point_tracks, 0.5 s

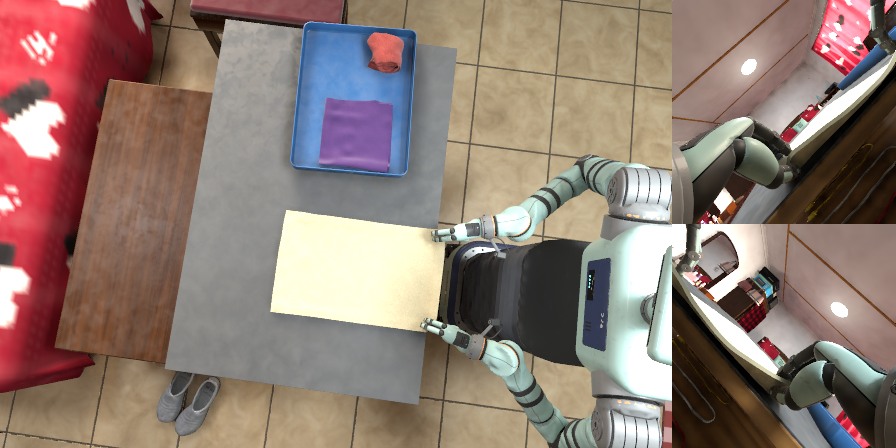R 273 36 1214, -68 14 72, -73 -2 -69, 2, tips 13 32 104, 18 46 104, 3 47 104. L 242 261 1186, -64 -16 75, 69 32 65, 7, tips 13 -29 104, 18 -46 104, 4 -50 105. Base. Camera 2034, 0 -12 -99
0: (476.9, 230.6, 1.128)
1: (438.7, 236.5, 1.221)
2: (434.0, 236.6, 1.206)
3: (0.013, 0.032, 0.104)
4: (0.018, 0.046, 0.104)
5: (0.003, 0.047, 0.104)
10: (466.2, 338.2, 1.096)
11: (429.8, 323.1, 1.195)
12: (424.2, 321.3, 1.178)
13: (0.013, -0.029, 0.104)
14: (0.018, -0.046, 0.104)
15: (0.004, -0.050, 0.105)
base: (0.000, 0.000, 0.000)

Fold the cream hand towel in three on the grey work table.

0: (464.6, 226.3, 1.084)
1: (431.0, 234.2, 1.187)
2: (425.6, 234.2, 1.175)
3: (0.013, 0.034, 0.103)
4: (0.018, 0.044, 0.104)
10: (453.3, 337.8, 1.052)
11: (421.5, 322.7, 1.160)
12: (415.2, 320.7, 1.147)
13: (0.013, -0.030, 0.103)
14: (0.018, -0.045, 0.104)
15: (0.004, -0.049, 0.104)
